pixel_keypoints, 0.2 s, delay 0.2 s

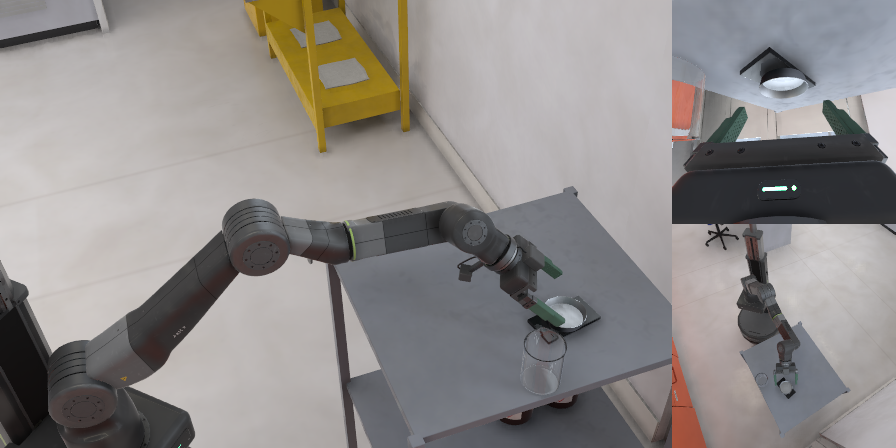R 400 130 1468, 77 55 32, 17 -66 73, 110. Camera 1161, -8 -75 -66

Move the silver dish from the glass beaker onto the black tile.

R650516480698610480697533482
